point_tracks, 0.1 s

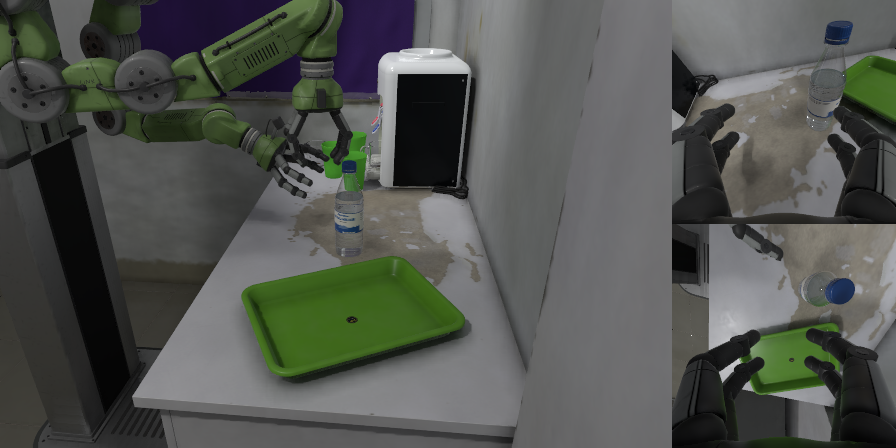R -33 -133 956, 1 90 43, 98 -9 16, 50, tips 18 -33 146, 18 33 147, -18 33 147, -18 -33 147. L -54 -116 1160, 88 48 1, -28 53 -80, 110, tips 18 63 147, 18 -63 146, -18 -63 146, -18 63 146. Camera 551, -1 -90 -43
0: (316.5, 92.2, 0.904)
1: (300.1, 156.0, 0.950)
2: (335.7, 153.7, 0.961)
3: (0.018, -0.033, 0.146)
4: (0.018, 0.033, 0.147)
5: (-0.018, 0.033, 0.147)
6: (-0.018, -0.033, 0.147)
10: (267.5, 149.6, 1.158)
11: (303.2, 187.0, 1.108)
12: (320.4, 162.2, 1.212)
13: (0.018, 0.063, 0.147)
14: (0.018, -0.063, 0.146)
15: (-0.018, -0.063, 0.146)
16: (-0.018, 0.063, 0.146)

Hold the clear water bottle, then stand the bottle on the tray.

0: (323.9, 89.6, 0.914)
1: (307.6, 152.3, 0.964)
2: (343.1, 150.9, 0.969)
10: (267.4, 159.0, 1.162)
11: (303.1, 192.6, 1.100)
12: (322.2, 168.2, 1.204)
13: (0.018, 0.063, 0.146)
